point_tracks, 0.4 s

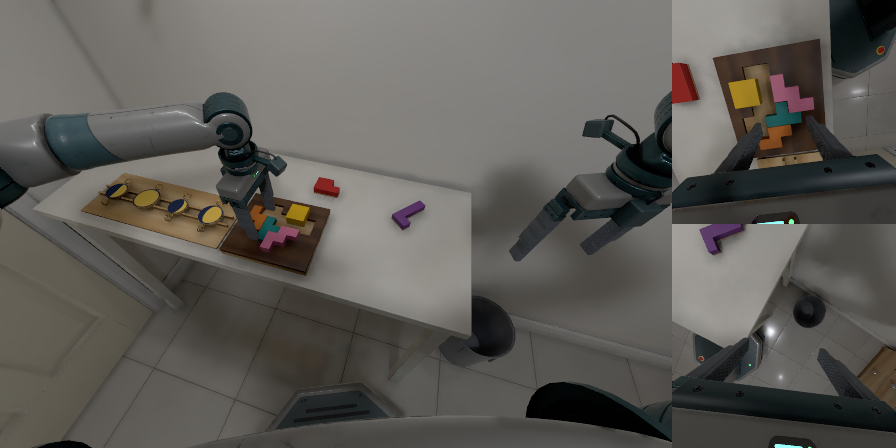R 396 46 496, 0 62 79, 100 -8 6, 128. L -177 -10 654, 0 61 79, -29 76 -59, 81. Camera 568, 0 -62 -79
0: (604.9, 203.7, 0.402)
1: (514.4, 251.6, 0.491)
2: (591.7, 244.8, 0.501)
10: (248.0, 182.1, 0.559)
11: (250.8, 235.4, 0.624)
12: (269.8, 203.6, 0.683)

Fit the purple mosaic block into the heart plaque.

0: (604.8, 203.7, 0.401)
1: (514.4, 251.6, 0.491)
2: (591.7, 244.8, 0.500)
10: (272.8, 171.9, 0.544)
11: (269.1, 222.7, 0.618)
12: (294.2, 200.2, 0.660)
